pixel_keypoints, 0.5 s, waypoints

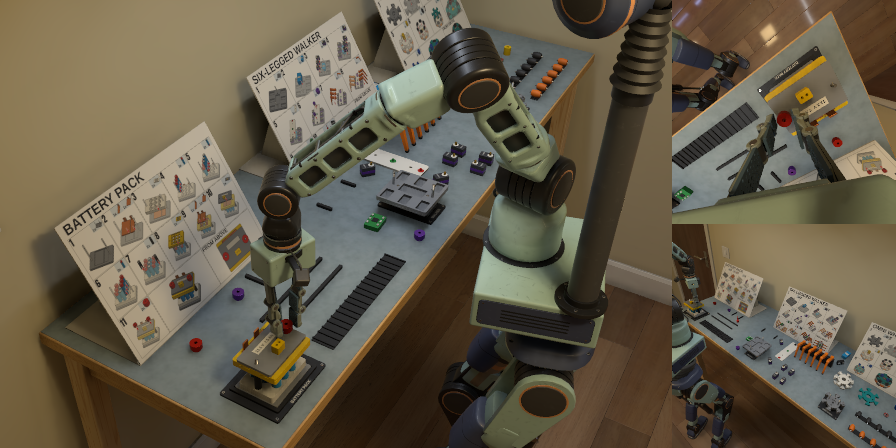R -89 171 1506, -1 79 61, -77 39 -51, 29. Base. Camera 1173, 1 -79 -61

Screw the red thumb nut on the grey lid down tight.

R447565499455628503443655496 B500500500
